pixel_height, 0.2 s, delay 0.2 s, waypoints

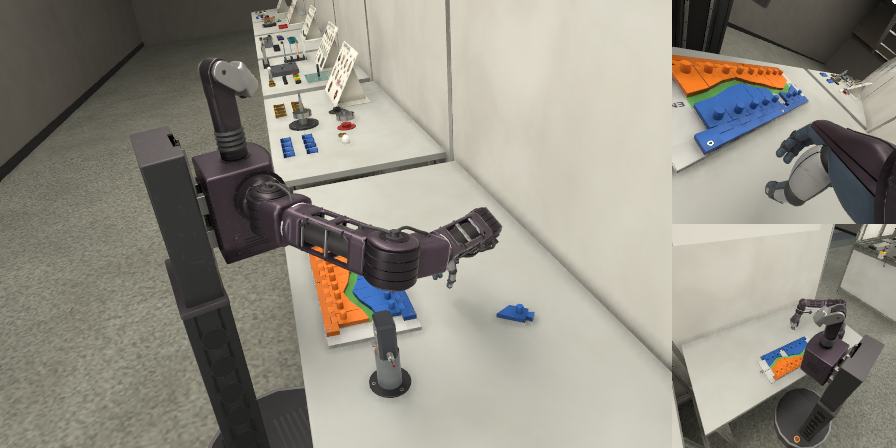R 155 709 991, -7 100 -2, -44 -2 90, 30, tips 12 18 104, 20 61 106, 6 61 105, -8 34 55, -18 33 50. Base. Camera 773, -6 47 88, 99 13 0

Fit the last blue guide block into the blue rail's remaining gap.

R497286063500553494501t500500500i500500500m500500500r500500500l500500499 B500499500
